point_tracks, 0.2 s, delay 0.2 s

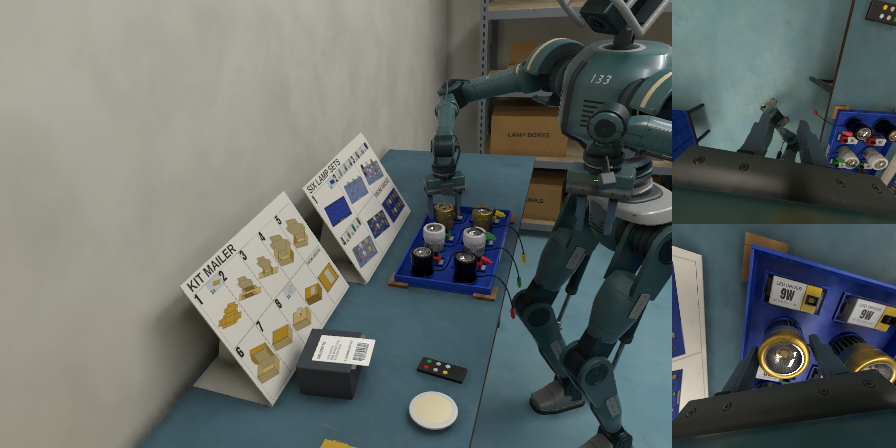R 321 -34 1598, 10 88 46, 99 -12 2, 68. L 505 3 1057, 10 88 47, -85 -17 50, 39. Base. Camera 1605, -10 -88 -47
0: (443.0, 174.3, 1.543)
1: (428.6, 213.5, 1.597)
2: (458.0, 209.8, 1.599)
10: (600.9, 167.8, 1.001)
11: (576.7, 222.0, 1.072)
12: (609.5, 227.3, 1.042)
base: (0.000, 0.000, 0.000)

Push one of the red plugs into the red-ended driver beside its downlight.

0: (443.0, 165.1, 1.530)
1: (427.5, 205.1, 1.584)
2: (459.1, 201.2, 1.586)
